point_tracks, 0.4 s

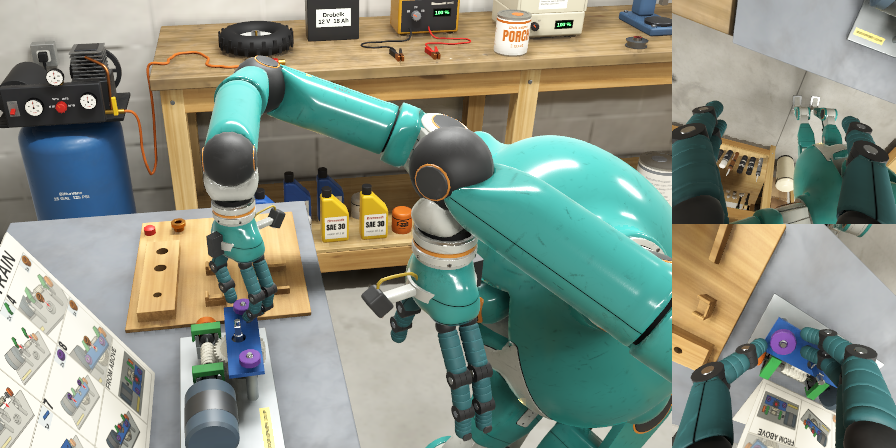R -139 116 1078, 1 86 51, 71 35 -61, 36, tips 0 -27 146, 12 26 146, -12 26 146. L 101 153 748, 1 86 51, -41 -46 78, 126, tips 0 75 145, 12 -74 147, -12 -74 147. Base. Camera 742, -1 -86 -51
0: (235.1, 231.9, 1.017)
1: (229.6, 293.0, 1.095)
2: (253.6, 308.9, 1.061)
3: (0.000, -0.027, 0.146)
4: (0.012, 0.026, 0.146)
5: (-0.012, 0.026, 0.146)
10: (440.8, 275.8, 0.686)
11: (398.7, 330.6, 0.805)
12: (472.6, 419.5, 0.690)
13: (0.000, 0.075, 0.145)
14: (0.012, -0.074, 0.147)
15: (-0.012, -0.074, 0.147)
base: (0.000, 0.000, 0.000)

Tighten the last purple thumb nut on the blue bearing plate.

0: (235.4, 231.5, 1.016)
1: (222.4, 302.8, 1.073)
2: (260.9, 298.0, 1.082)
3: (0.000, -0.028, 0.146)
10: (441.0, 275.7, 0.686)
11: (398.8, 330.5, 0.805)
12: (472.8, 419.4, 0.690)
